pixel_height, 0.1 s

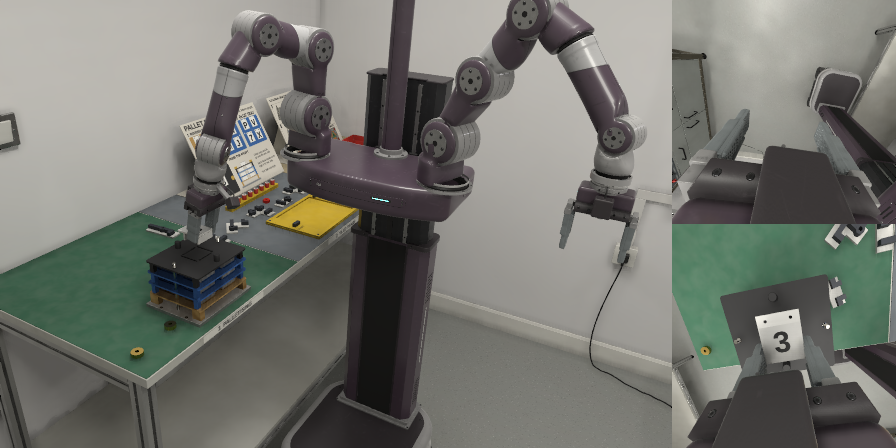R -303 626 1246, -20 98 10, 48 0 88, 52. L 513 493 972, 0 100 0, -88 0 48, 94. Base. Camera 817, 2 43 90, 100 -4 0

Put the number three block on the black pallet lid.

R199232189501500500490 L591248324501500500500 B499500500
